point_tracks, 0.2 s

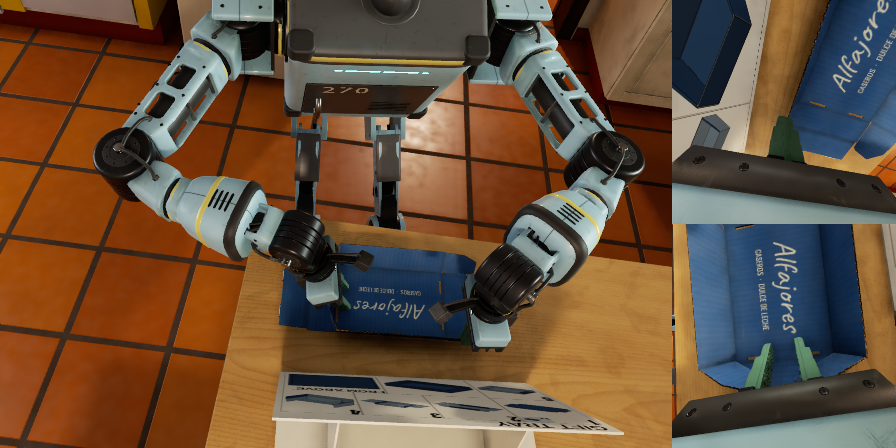R 12 129 1039, 34 51 79, 7 83 -56, 30. L 222 191 966, -8 57 82, -2 -82 57, 0. Base. Camera 942, 9 -57 -82
0: (317.2, 264.6, 0.944)
1: (340.5, 282.2, 1.053)
2: (342.5, 307.0, 1.025)
10: (488.6, 304.5, 0.867)
11: (466.3, 331.3, 0.971)
12: (468.1, 342.4, 0.960)
base: (0.000, 0.000, 0.000)

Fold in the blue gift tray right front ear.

0: (318.2, 262.4, 0.939)
1: (341.4, 280.3, 1.048)
2: (343.5, 305.2, 1.020)
10: (495.3, 308.6, 0.862)
11: (472.5, 335.1, 0.966)
12: (473.8, 346.4, 0.955)
